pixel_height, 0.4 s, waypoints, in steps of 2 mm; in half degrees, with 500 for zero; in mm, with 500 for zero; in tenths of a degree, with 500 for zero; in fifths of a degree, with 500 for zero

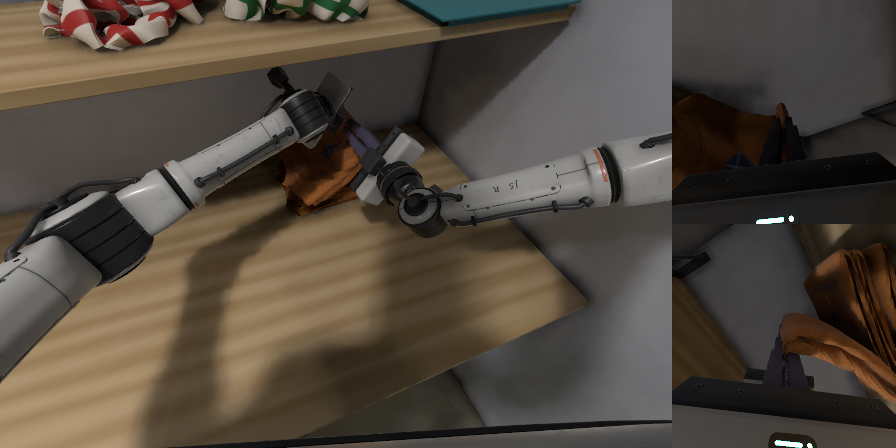R 34 338 516, -37 6 93, -56 79 -27, 6. L 0 352 620, 19 44 88, 56 -78 27, 7. Base. Head -3 52. Camera 1295, 0 78 62, 100 0 0

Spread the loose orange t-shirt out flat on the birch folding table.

R330128478500493501499 L313108471500493500499 B500500461
